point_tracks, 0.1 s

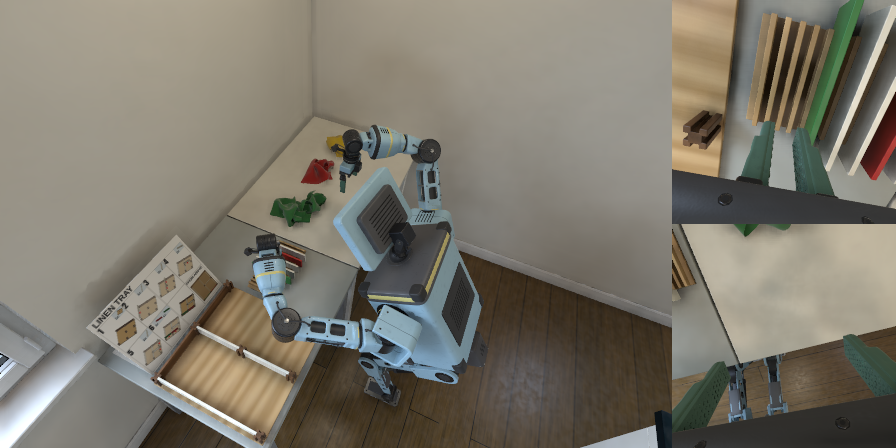R 55 -182 1551, -4 64 77, 45 -68 58, 110. L -262 205 1491, -4 64 77, 42 -69 60, 19. Base. Camera 2191, 4 -64 -77
0: (349.9, 158.4, 1.459)
1: (341.2, 189.7, 1.513)
2: (354.3, 171.2, 1.589)
10: (268.3, 256.3, 1.400)
11: (273.7, 269.4, 1.503)
12: (268.7, 276.8, 1.480)
base: (0.000, 0.000, 0.000)

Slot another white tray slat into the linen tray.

0: (349.9, 158.4, 1.459)
1: (341.3, 189.7, 1.513)
2: (354.3, 171.2, 1.589)
10: (269.7, 246.5, 1.431)
11: (274.9, 259.9, 1.535)
12: (270.0, 266.9, 1.511)
